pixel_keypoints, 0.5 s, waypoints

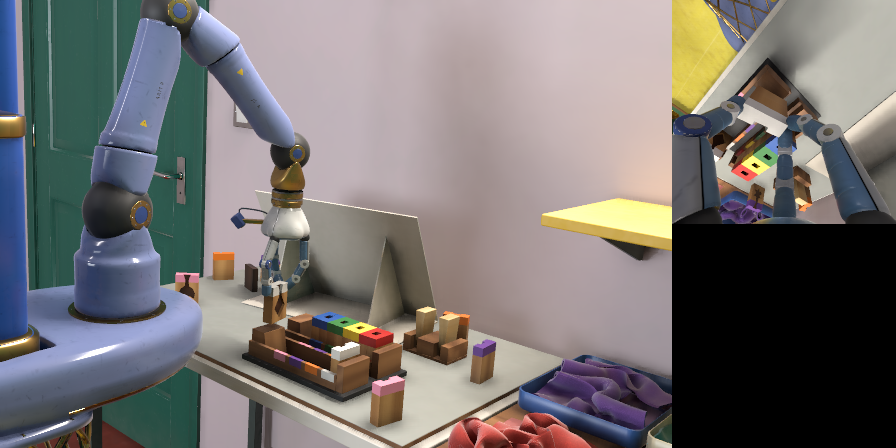R -104 111 1496, -7 98 19, 43 -14 89, 36, tips 0 -56 148, 8 7 148, -8 6 148. Base. Camera 574, 6 -98 -20

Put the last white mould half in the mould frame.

R508528426496629433510622422t500514499i496491496m504491496 B500500500
